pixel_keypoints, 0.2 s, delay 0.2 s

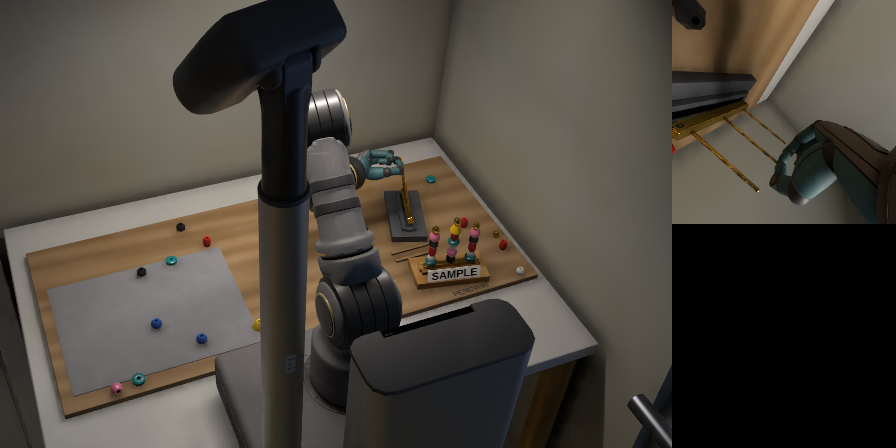R 130 -114 1654, 98 -3 19, -17 -56 81, 0, tips 15 32 91, 16 44 92, 5 37 53. Base. Camera 1160, 5 -74 -67

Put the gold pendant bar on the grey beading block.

R504411502566414503563406503t500505497i501495497m500500500 B500500500
